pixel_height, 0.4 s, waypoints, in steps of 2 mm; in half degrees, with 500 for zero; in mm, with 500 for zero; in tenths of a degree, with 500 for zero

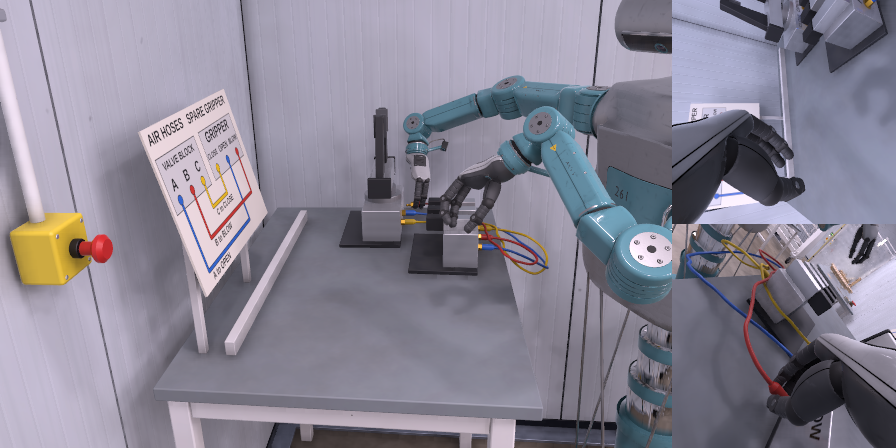R 207 587 1656, -10 99 0, -4 0 -100, 10, tips 16 35 123, 20 60 125, 4 60 125. L 209 417 1057, -46 82 -34, 59 0 -81, 26, tips 15 -26 125, 21 -68 125, 4 -67 125. Base. Camera 1520, -2 36 93, 100 5 0

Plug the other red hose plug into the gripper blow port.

R418202467500495500490t500512496i500492497m500495498 L460222551500500500499t500500500i500500500m500500500 B500500500
